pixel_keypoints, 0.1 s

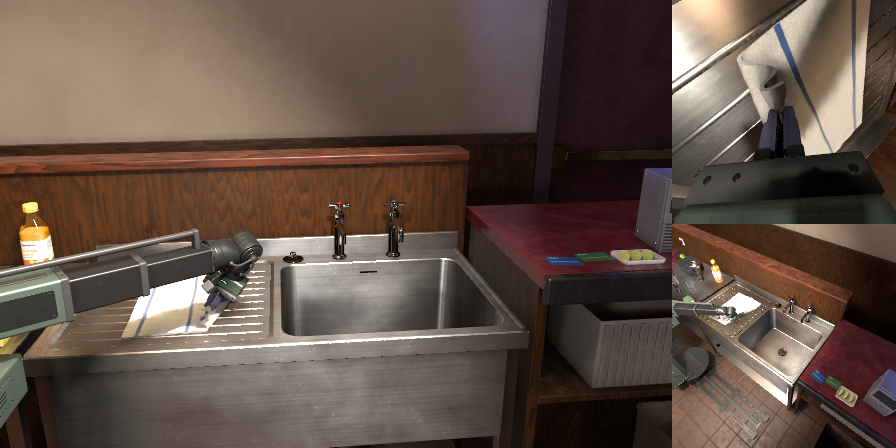R -318 203 1516, -52 78 35, -83 -55 -2, 5. Base. Camera 966, -1 -95 -30

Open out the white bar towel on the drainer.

R407563498388619496382615495
